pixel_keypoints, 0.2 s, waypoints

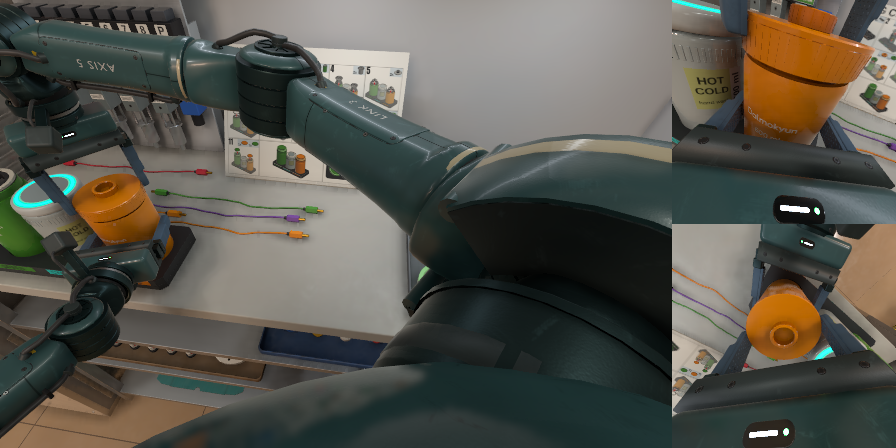R -359 -52 482, 0 70 72, -74 48 -47, 95. L -359 6 546, -21 -60 77, 98 -16 15, 93. Base. Head -48 46. Camera 480, 0 -70 -72

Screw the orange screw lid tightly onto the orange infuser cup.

R225348511308433503236475515 L275577500329497499268510502 E500500
